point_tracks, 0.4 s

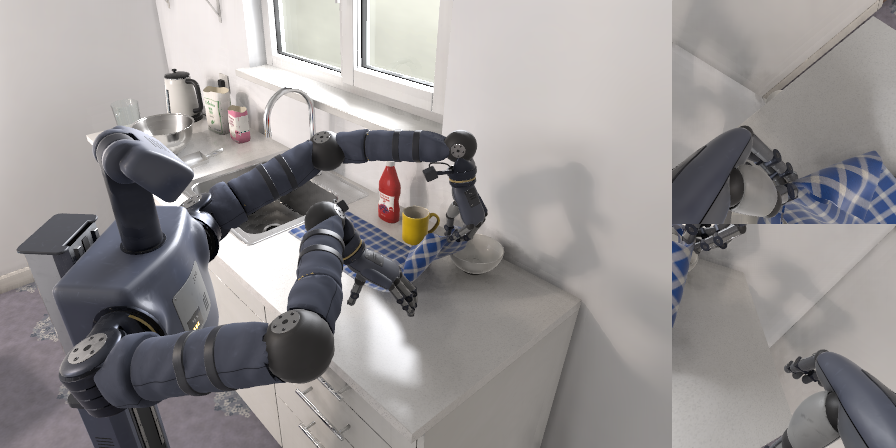R 90 157 1049, 3 85 52, 99 3 -11, 96, tips 15 -12 123, 21 106 124, 4 106 125, -13 107 122, -28 104 102. L 277 27 1247, -24 61 76, -58 -71 39, 0, tips 15 -37 125, 22 -52 126, 5 -51 125, -13 -47 122, -28 -49 109. Camera 1789, -3 -85 -52
0: (380.8, 251.8, 0.986)
1: (351.0, 299.4, 1.055)
2: (408.7, 302.3, 1.042)
3: (0.015, -0.012, 0.123)
4: (0.021, 0.106, 0.124)
5: (0.004, 0.106, 0.125)
6: (-0.013, 0.107, 0.122)
7: (-0.028, 0.104, 0.102)
10: (472.3, 202.4, 1.156)
11: (447.7, 231.3, 1.251)
12: (453.2, 237.3, 1.243)
13: (0.015, -0.037, 0.125)
14: (0.022, -0.052, 0.126)
15: (0.005, -0.051, 0.125)
16: (-0.013, -0.047, 0.122)
17: (-0.028, -0.049, 0.109)

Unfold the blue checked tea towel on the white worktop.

0: (380.9, 252.2, 0.986)
1: (351.1, 299.8, 1.055)
2: (408.8, 302.7, 1.042)
10: (472.2, 203.1, 1.156)
11: (447.9, 232.3, 1.251)
12: (453.5, 238.3, 1.243)
13: (0.020, -0.073, 0.106)
14: (0.019, -0.031, 0.117)
15: (0.005, -0.041, 0.120)
